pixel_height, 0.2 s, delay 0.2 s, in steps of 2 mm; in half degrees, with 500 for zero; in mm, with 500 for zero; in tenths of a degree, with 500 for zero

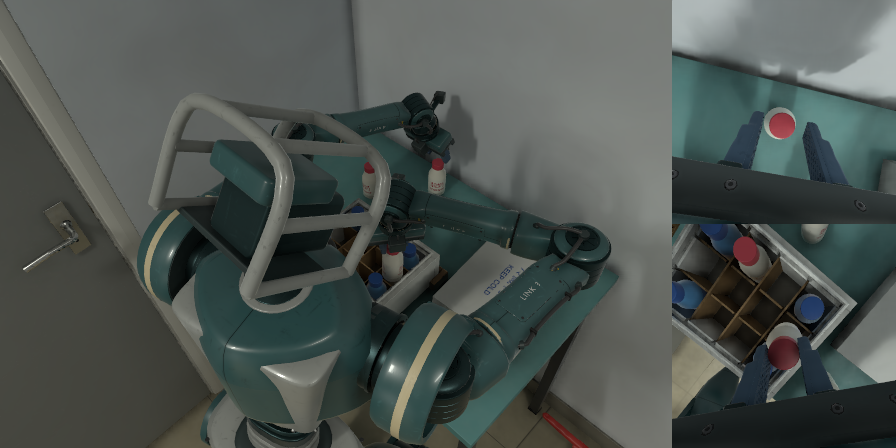R 34 917 704, -2 97 26, 100 0 9, 29. L 168 965 1027, 30 91 29, 70 0 -72, 42. Base. Camera 1883, -7 76 64, 100 9 0

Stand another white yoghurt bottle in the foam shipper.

R392260456500500500471 L436162442500500500500 B500500500
